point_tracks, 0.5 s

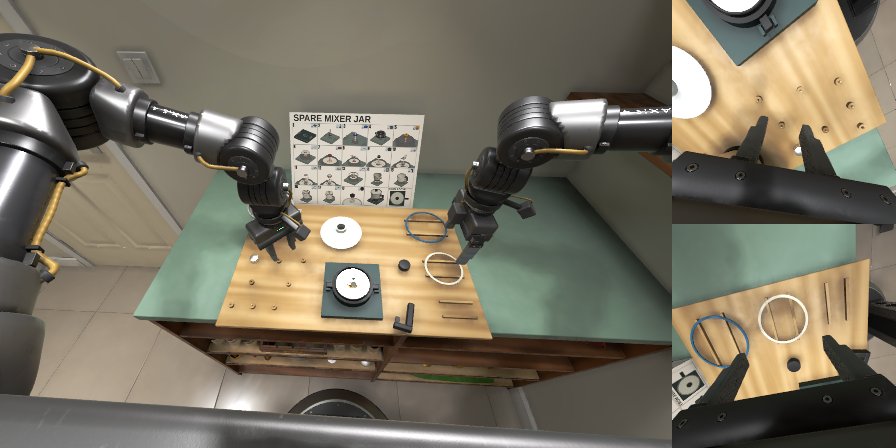R 290 41 591, 0 65 76, -5 76 -65, 96. L -132 65 610, 0 65 76, -77 49 -41, 42. Base. Camera 620, 0 -65 -76
0: (477.1, 204.8, 0.500)
1: (448.9, 222.0, 0.629)
2: (462.1, 260.8, 0.553)
10: (272.2, 216.8, 0.519)
11: (270.9, 255.8, 0.597)
12: (292.2, 242.5, 0.623)
base: (0.000, 0.000, 0.000)

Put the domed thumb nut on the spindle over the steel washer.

0: (476.9, 204.8, 0.500)
1: (448.8, 222.0, 0.629)
2: (462.1, 260.7, 0.553)
10: (235.6, 214.7, 0.561)
11: (241.4, 253.8, 0.634)
12: (257.0, 237.1, 0.670)
